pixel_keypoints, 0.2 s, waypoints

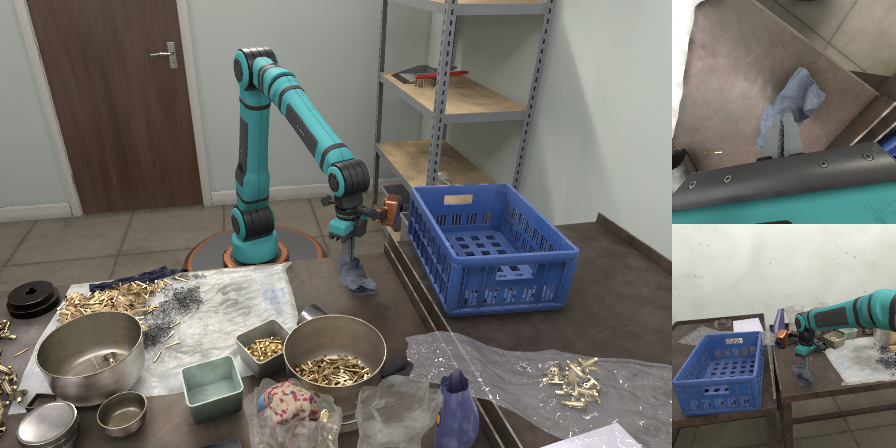R 33 84 1293, 1 87 49, 57 -41 72, 4. Camera 1511, 1 -88 -47

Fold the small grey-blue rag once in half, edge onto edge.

R510502512507564509513556514
